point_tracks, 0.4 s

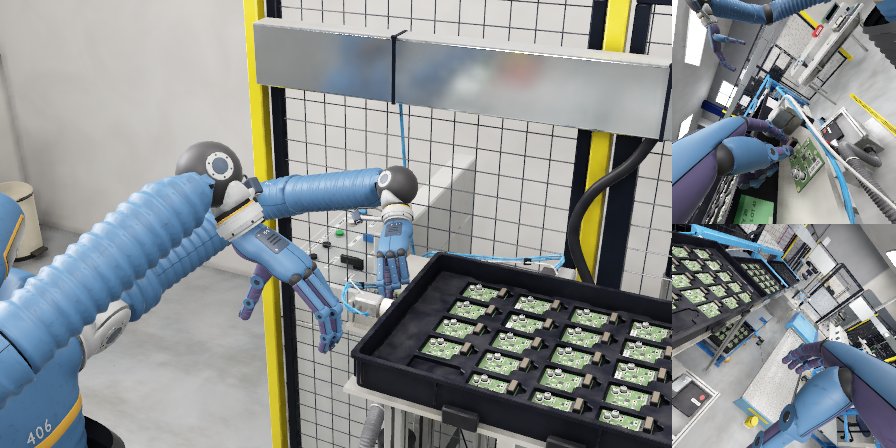R -67 138 1158, 2 90 44, 89 19 -42, 116, tips 15 -27 139, 23 111 142, 6 111 142, -11 111 137. L 121 147 1692, 15 98 14, 25 -17 95, 0, tips 24 -72 137, 25 -94 144, 7 -34 81, -9 -31 70. Camera 885, -2 -90 -44
0: (282.6, 246.3, 1.105)
1: (244.6, 312.1, 1.186)
2: (330.1, 335.9, 1.129)
3: (0.015, -0.027, 0.139)
4: (0.023, 0.111, 0.142)
5: (0.006, 0.111, 0.142)
6: (-0.011, 0.111, 0.137)
10: (386.5, 237.8, 1.676)
11: (396.2, 294.9, 1.701)
12: (394.3, 297.4, 1.682)
13: (0.024, -0.072, 0.137)
14: (0.025, -0.094, 0.144)
15: (0.007, -0.034, 0.081)
16: (-0.009, -0.031, 0.070)

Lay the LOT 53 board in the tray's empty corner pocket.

10: (386.7, 238.0, 1.675)
11: (396.3, 295.0, 1.701)
12: (394.5, 297.6, 1.682)
13: (0.024, -0.073, 0.136)
14: (0.024, -0.088, 0.144)
15: (0.007, -0.035, 0.081)
